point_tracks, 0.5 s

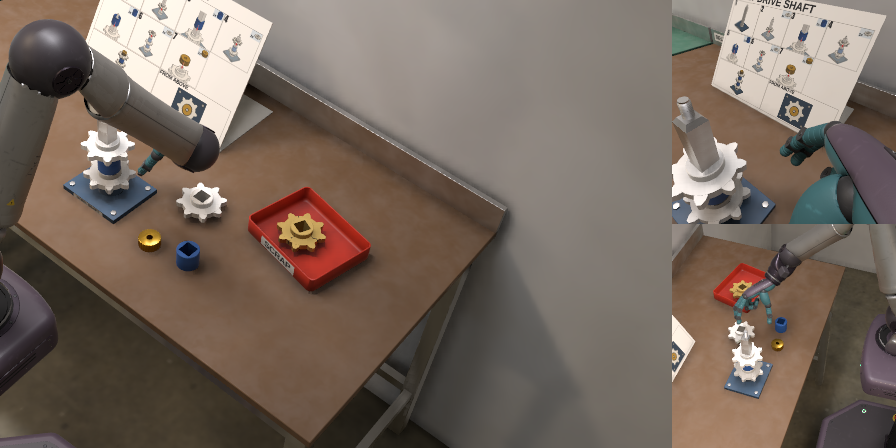R -336 -132 1637, -63 38 68, 28 -70 66, 82, tips 15 -1 125, 23 97 126, 6 95 125, -10 40 66, -22 39 60. Camera 1320, 15 -67 -73
0: (187.3, 121.9, 1.556)
1: (142.0, 169.6, 1.604)
2: (165.0, 134.1, 1.670)
3: (0.015, -0.001, 0.125)
4: (0.023, 0.097, 0.126)
5: (0.006, 0.095, 0.125)
6: (-0.010, 0.040, 0.066)
7: (-0.022, 0.039, 0.060)

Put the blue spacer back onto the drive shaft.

0: (191.6, 147.3, 1.526)
1: (160.1, 201.9, 1.586)
2: (188.6, 173.0, 1.647)
3: (0.015, 0.002, 0.125)
4: (0.023, 0.092, 0.125)
5: (0.006, 0.089, 0.125)
7: (-0.021, 0.039, 0.060)
